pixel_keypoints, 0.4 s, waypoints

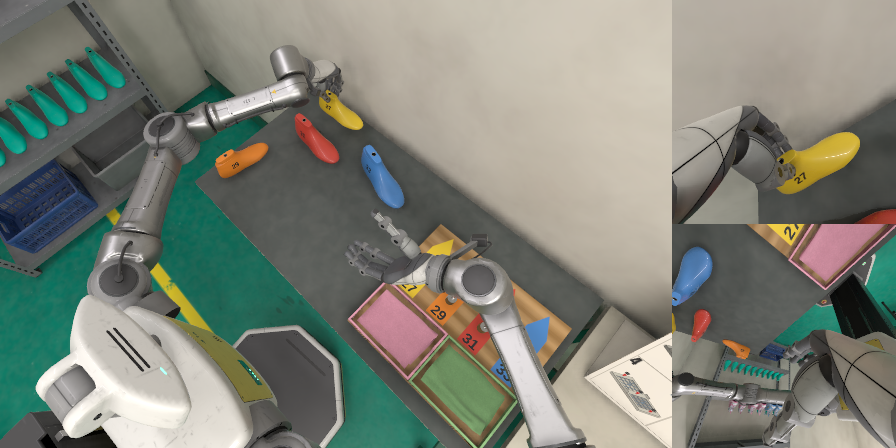R 61 15 695, -73 -66 19, -29 55 78, 104, tips 9 -10 133, 25 112 135, 7 113 135, -11 113 131. L -15 -399 1113, 11 35 93, -67 72 -19, 16, tips 16 -36 133, 24 -68 135, 6 -68 135, -11 -65 131. Base. Camera 978, -7 -40 -91

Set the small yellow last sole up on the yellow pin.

R571576464573469547515510422t500500501m500500500r500500500 L489262499492310500496304498t500467485i498520492m500510496r500506498 B499500500
